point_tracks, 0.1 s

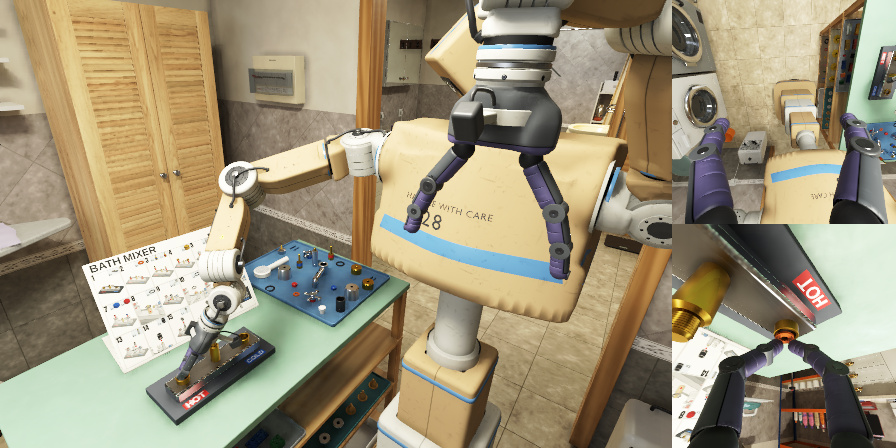R -363 343 876, -54 79 28, 11 40 -91, 5, tips 0 -9 146, 0 12 147. L 144 17 374, -2 92 39, -77 -27 58, 126, tips 0 75 146, 0 -74 147. Base. Camera 759, 1 -91 -40
0: (204.0, 331.8, 0.842)
1: (183.3, 363.8, 0.887)
2: (180.5, 371.7, 0.865)
3: (0.000, -0.009, 0.146)
4: (0.000, 0.012, 0.147)
10: (501.6, 116.8, 0.326)
11: (413.2, 220.4, 0.416)
12: (559.0, 263.1, 0.331)
13: (0.000, 0.075, 0.146)
14: (0.000, -0.074, 0.147)
base: (0.000, 0.000, 0.000)

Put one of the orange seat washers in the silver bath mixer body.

0: (204.0, 333.1, 0.844)
1: (183.1, 365.8, 0.887)
2: (180.9, 372.2, 0.869)
3: (0.000, -0.004, 0.144)
4: (0.000, 0.006, 0.144)
10: (501.6, 116.7, 0.326)
11: (413.2, 220.2, 0.416)
12: (558.9, 262.9, 0.332)
